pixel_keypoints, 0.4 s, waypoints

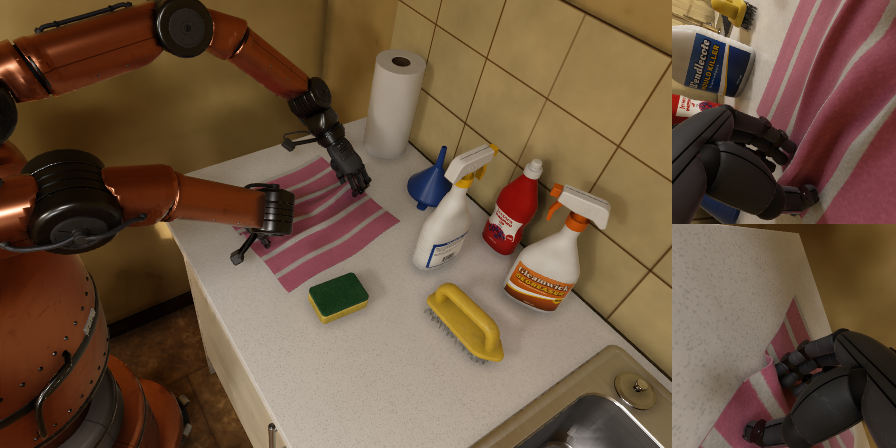R -159 21 997, 10 52 85, -63 -63 46, 42, tips 11 8 104, 17 64 106, 3 61 105, -10 61 102. L 30 -85 1116, 14 56 82, -64 -58 51, 31, tips 12 -17 105, 17 -62 106, 4 -60 105, -10 -61 102. Camera 768, 8 -68 -73

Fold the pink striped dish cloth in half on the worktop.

R406467502425525509417509495t503525496i500484496m500492498r500492500 L505390502508438498517451506t501491500i500511500m500509500r500509500
